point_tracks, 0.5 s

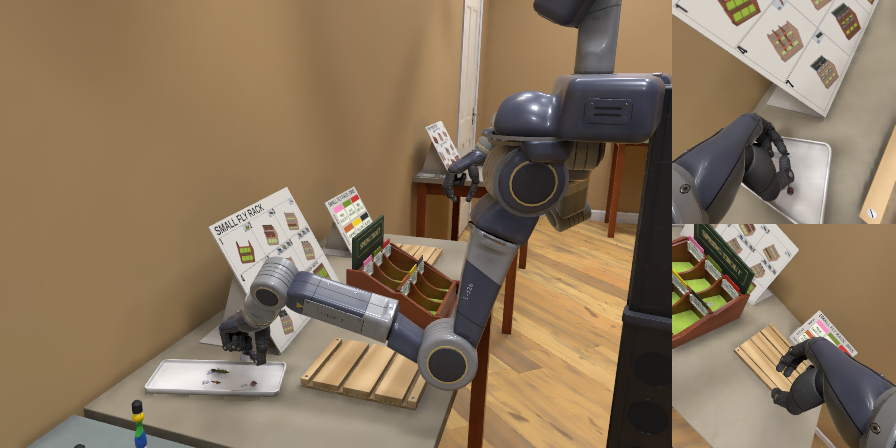R 357 -76 1642, 0 97 26, -99 -3 11, 24, tips 15 27 124, 24 66 125, 7 66 125, -10 40 66, -21 39 59. L -162 265 1108, -2 96 29, 61 24 -76, 0, tips 17 -35 106, 19 -54 108, 7 -45 66, -10 -41 59, -21 -41 53. Base. Camera 576, 0 -96 -26
0: (462.5, 154.5, 1.610)
1: (468.1, 196.6, 1.639)
2: (452.3, 196.3, 1.644)
3: (0.015, 0.027, 0.124)
4: (0.024, 0.066, 0.125)
5: (0.007, 0.066, 0.125)
6: (-0.010, 0.040, 0.066)
7: (-0.021, 0.039, 0.059)
10: (249.4, 303.8, 1.073)
11: (253.6, 363.2, 1.101)
12: (248.4, 358.7, 1.116)
13: (0.017, -0.035, 0.106)
14: (0.019, -0.054, 0.108)
15: (0.007, -0.045, 0.066)
16: (-0.010, -0.041, 0.059)
17: (-0.021, -0.041, 0.053)
base: (0.000, 0.000, 0.000)

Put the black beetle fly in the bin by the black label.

0: (462.8, 154.5, 1.611)
1: (468.3, 196.7, 1.639)
2: (452.6, 196.3, 1.644)
10: (308.4, 278.6, 1.092)
11: (311.6, 337.7, 1.119)
12: (305.4, 333.9, 1.134)
13: (0.018, -0.039, 0.105)
14: (0.020, -0.051, 0.106)
15: (0.007, -0.044, 0.066)
